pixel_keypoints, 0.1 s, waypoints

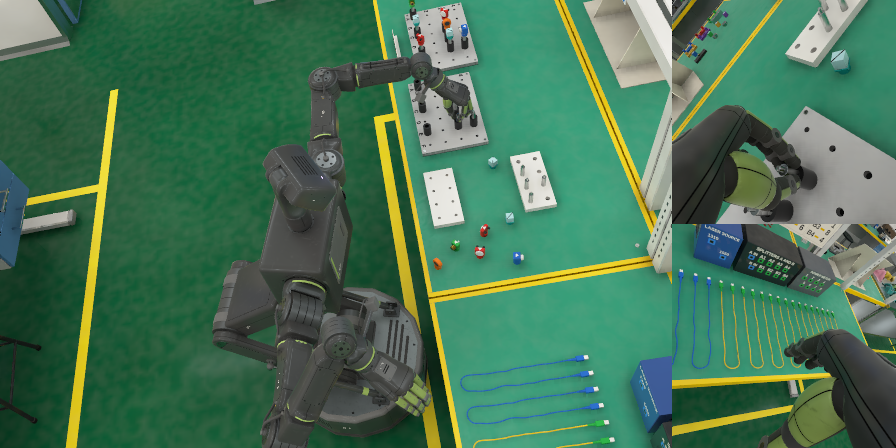R 140 347 1460, 19 53 83, 86 31 -40, 96, tips 15 -12 123, 21 106 124, 4 106 125, -13 107 122, -28 104 102. L 385 -341 2160, 19 53 83, -94 -14 31, 5, tips 15 -36 125, 24 -54 126, 7 -58 126, -10 -41 62, -22 -40 56. Camera 1750, -19 -53 -83

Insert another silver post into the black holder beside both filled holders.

R557710500 L618299501615338501625339500t500503500i500496500m500496500r500500502l500500501
